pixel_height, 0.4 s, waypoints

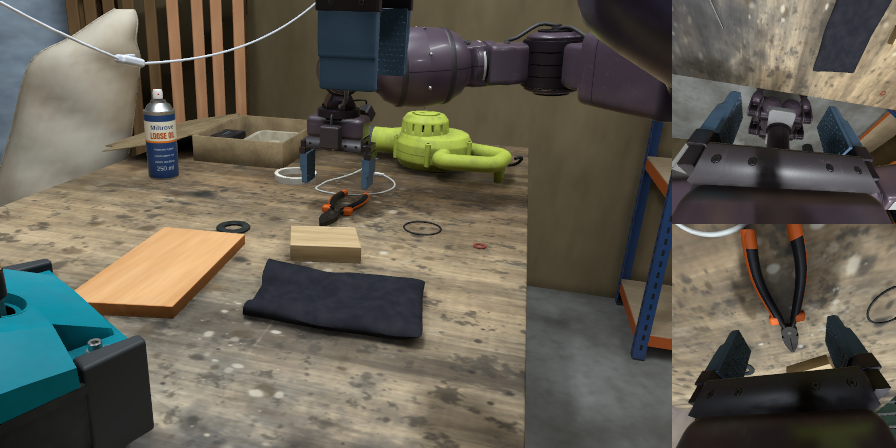R 9 278 979, 0 100 -1, 94 0 -33, 94. L 25 44 461, 0 100 0, 29 0 96, 94. Camera 344, 1 35 94, 100 -2 0

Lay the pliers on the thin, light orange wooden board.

R338204014500501500488 L367064300
